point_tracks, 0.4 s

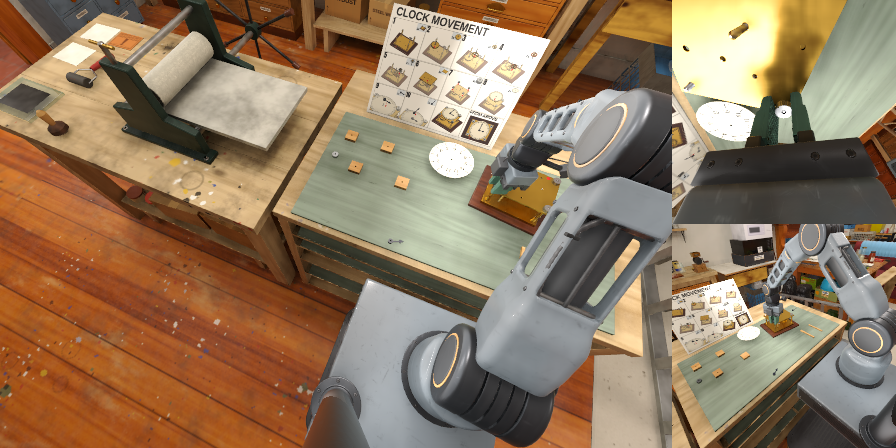R 419 -99 747, 0 44 90, -6 90 -44, 19. Base. Camera 729, 0 -44 -90
0: (525.9, 153.7, 0.639)
1: (497.0, 178.0, 0.756)
2: (499.8, 190.7, 0.739)
base: (0.000, 0.000, 0.000)

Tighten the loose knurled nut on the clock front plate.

0: (525.7, 153.9, 0.639)
1: (501.3, 182.9, 0.749)
2: (495.6, 186.3, 0.745)
